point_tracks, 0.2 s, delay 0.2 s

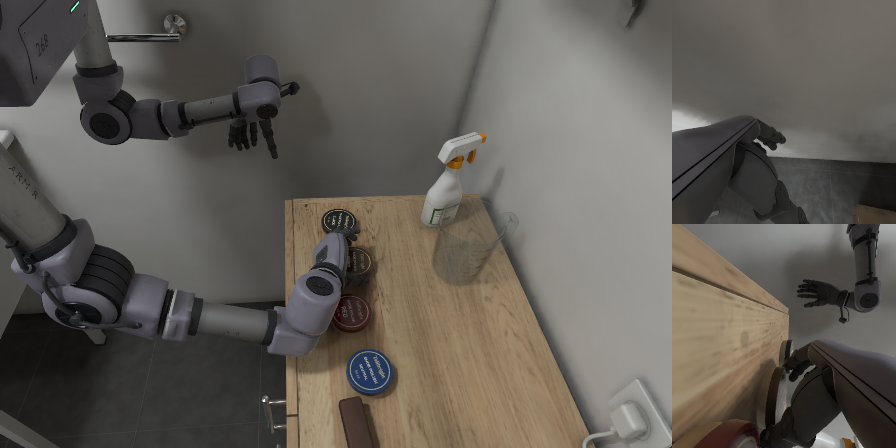R 35 77 872, 65 12 75, -45 -74 50, 72, tips 15 4 125, 25 92 126, 5 90 125, -14 87 122, -36 86 110. L -189 -192 1092, 11 83 54, 64 35 -68, 96, tips 15 12 123, 26 -105 124, 5 -106 125, -16 -106 122, -40 -102 103. Camera 712, 4 -68 -73
0: (311.5, 257.8, 0.782)
1: (363.3, 279.4, 0.849)
2: (342.0, 243.8, 0.895)
3: (0.015, 0.004, 0.125)
4: (0.025, 0.092, 0.126)
5: (0.005, 0.090, 0.125)
6: (-0.014, 0.087, 0.122)
7: (-0.036, 0.086, 0.110)
10: (250.3, 101.0, 1.027)
11: (273.2, 153.1, 1.052)
12: (249.2, 142.5, 1.131)
13: (0.015, 0.012, 0.123)
14: (0.026, -0.105, 0.124)
15: (0.005, -0.106, 0.125)
16: (-0.016, -0.106, 0.122)
17: (-0.040, -0.102, 0.103)

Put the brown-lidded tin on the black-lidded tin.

0: (311.4, 256.5, 0.779)
1: (361.4, 274.8, 0.850)
2: (343.9, 245.7, 0.888)
3: (0.016, 0.016, 0.125)
4: (0.024, 0.081, 0.126)
5: (0.005, 0.088, 0.125)
6: (-0.014, 0.086, 0.122)
10: (250.3, 101.0, 1.027)
11: (273.2, 153.2, 1.052)
12: (249.2, 142.5, 1.131)
